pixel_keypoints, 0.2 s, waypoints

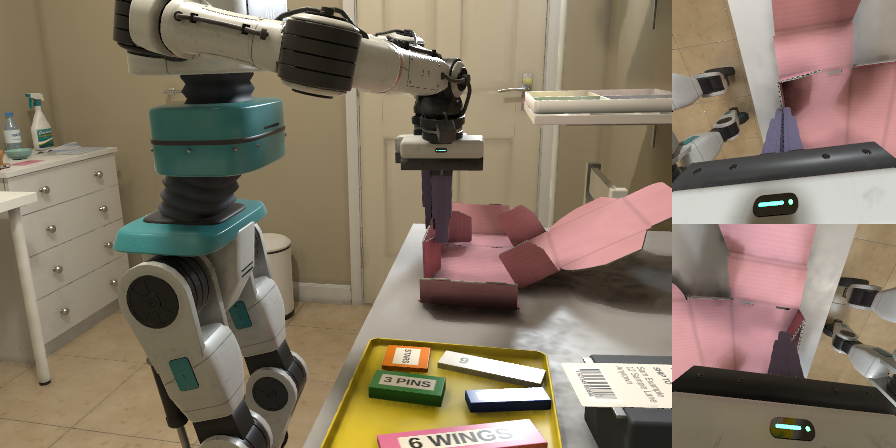R 180 17 1005, 6 93 35, -97 -3 25, 0. L 185 -4 1131, 6 97 25, 97 1 -25, 2. Base. Camera 361, -4 -97 -26

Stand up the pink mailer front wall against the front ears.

R608387491615492487603491487 L594403500599496501590496499 B500500500
